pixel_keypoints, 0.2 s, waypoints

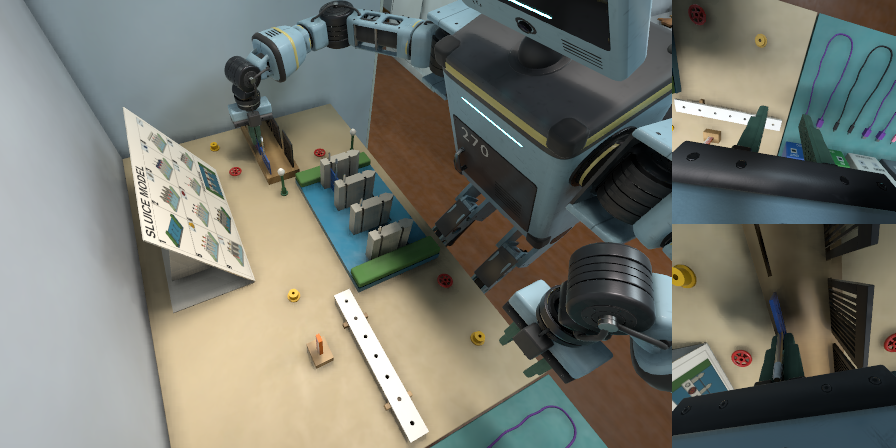R -241 -256 1060, -1 61 79, 90 -33 27, 3. L 274 192 519, -1 61 79, 44 71 -55, 41. Base. Camera 757, 1 -61 -79

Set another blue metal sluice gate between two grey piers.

R413319497417372499422370496 L724644500 B500500500
